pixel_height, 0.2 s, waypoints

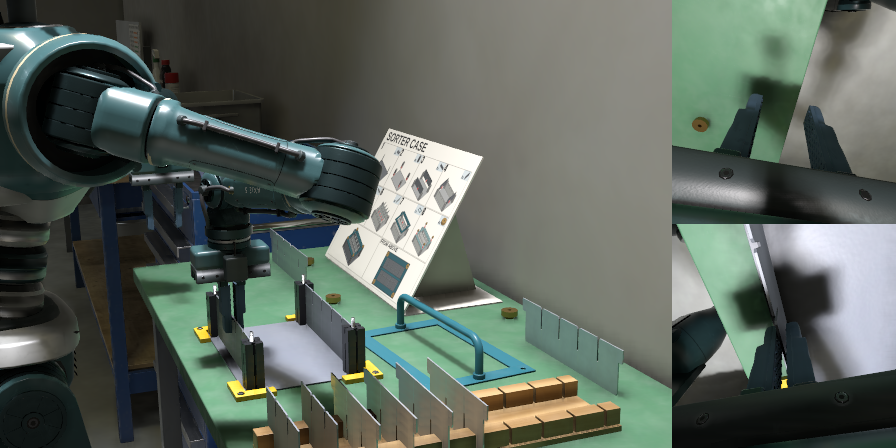R -167 468 1358, 0 100 0, 95 1 33, 7. L -323 384 1688, 0 100 0, -94 0 -33, 40. Base. Camera 529, -1 23 97, 100 3 0

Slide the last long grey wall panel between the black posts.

R232323060501500500509 L163221145500500499500 B500500500
